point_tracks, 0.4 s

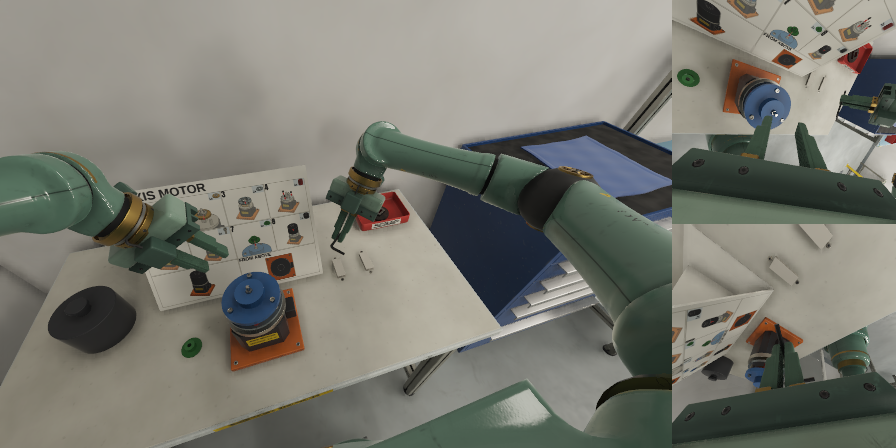R 7 25 589, -36 83 43, 88 45 -13, 4. L -210 57 440, 43 44 79, 81 -58 -11, 33. Base. Camera 629, 0 -70 -72
0: (359.4, 186.6, 0.537)
1: (333.3, 231.5, 0.590)
2: (342.9, 236.5, 0.587)
10: (136.8, 226.0, 0.345)
11: (221.9, 247.7, 0.437)
12: (198.1, 265.7, 0.443)
base: (0.000, 0.000, 0.000)

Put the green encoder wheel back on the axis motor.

0: (360.7, 195.8, 0.568)
1: (342.3, 238.3, 0.630)
2: (349.7, 238.1, 0.638)
10: (105.0, 243.2, 0.346)
11: (173.9, 282.5, 0.439)
12: (138.0, 292.5, 0.431)
